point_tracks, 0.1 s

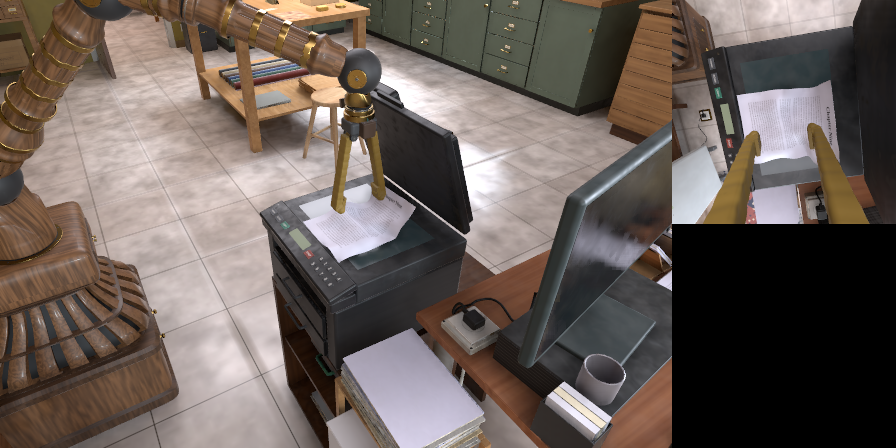R 57 -64 1188, 3 81 59, 88 -30 37, 95. Camera 1585, -3 -81 -59
0: (357.9, 154.9, 1.117)
1: (337.8, 204.0, 1.167)
2: (377.1, 191.2, 1.209)

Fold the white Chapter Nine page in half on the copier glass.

0: (354.3, 168.6, 1.129)
1: (334.5, 216.6, 1.178)
2: (373.6, 203.5, 1.220)
